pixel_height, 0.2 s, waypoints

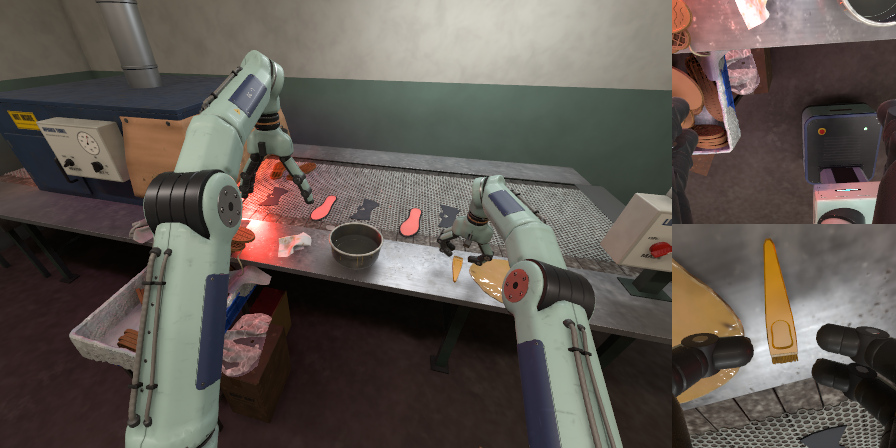R 425 626 707, 4 98 18, -82 -7 57, 46, tips 0 -35 159, 15 33 160, -15 34 160. L -161 357 660, 0 100 0, 97 0 -25, 152, tips 0 92 177, 15 -91 178, -15 -91 178. Camera 682, 0 57 82, 100 0 0

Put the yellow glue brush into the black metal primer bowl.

R458259029501495500500t500500500i500499500m500500500 L276192324
